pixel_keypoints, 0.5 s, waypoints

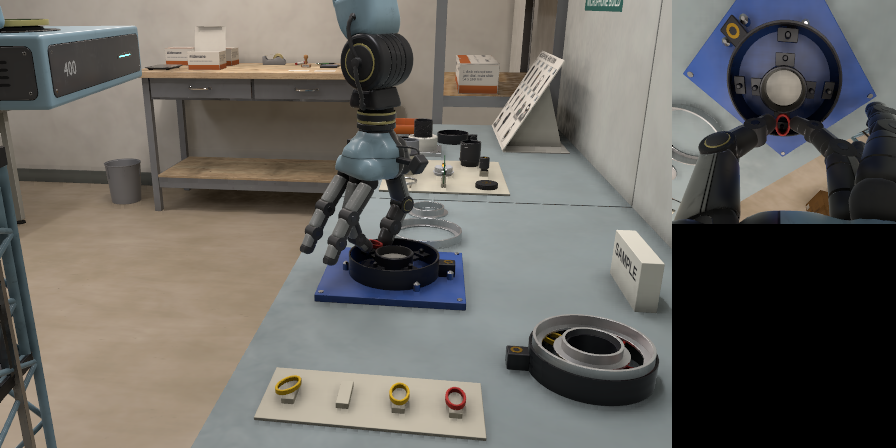R 63 21 1035, 1 95 32, -80 20 -57, 17, tips 0 -23 176, 30 110 168, 0 18 178, -30 110 168. Base. Camera 413, -1 -95 -32

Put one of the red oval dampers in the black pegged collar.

R538417503543522499533527507t500502500i500499501m500497499r500500500 B500500500
